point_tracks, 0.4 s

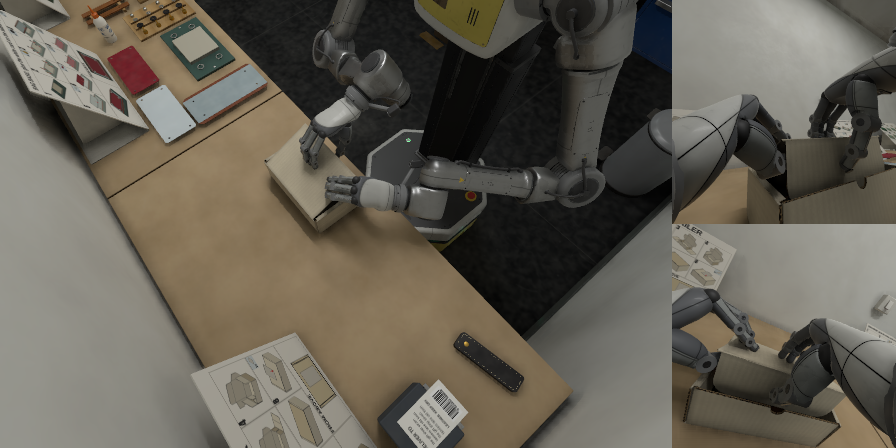R -26 -159 880, -20 69 70, -84 25 -48, 50, tips 13 17 135, 25 83 136, 7 85 136, -11 85 132. L -10 -97 848, -84 -16 52, 53 -2 85, 3, tips 16 -32 133, 24 -49 134, 7 -53 134, -11 -58 129. Base. Camera 1654, -5 -40 -91
0: (334.0, 114.8, 0.797)
1: (336.5, 156.4, 0.897)
2: (312.0, 160.9, 0.864)
3: (0.013, 0.017, 0.135)
4: (0.025, 0.083, 0.136)
5: (0.007, 0.085, 0.136)
6: (-0.011, 0.085, 0.132)
10: (376.1, 187.4, 0.786)
11: (333.3, 182.3, 0.858)
12: (328.0, 181.6, 0.839)
13: (0.016, -0.032, 0.133)
14: (0.024, -0.049, 0.134)
15: (0.007, -0.053, 0.134)
16: (-0.011, -0.058, 0.129)
base: (0.000, 0.000, 0.000)

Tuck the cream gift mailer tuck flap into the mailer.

0: (331.6, 113.5, 0.800)
1: (333.0, 155.8, 0.896)
2: (314.7, 160.2, 0.869)
3: (0.015, 0.026, 0.133)
5: (0.007, 0.079, 0.135)
6: (-0.011, 0.080, 0.132)
10: (376.5, 188.3, 0.787)
11: (333.9, 183.1, 0.860)
12: (328.1, 182.3, 0.838)
13: (0.016, -0.032, 0.132)
14: (0.024, -0.050, 0.134)
15: (0.008, -0.054, 0.134)
16: (-0.011, -0.060, 0.129)
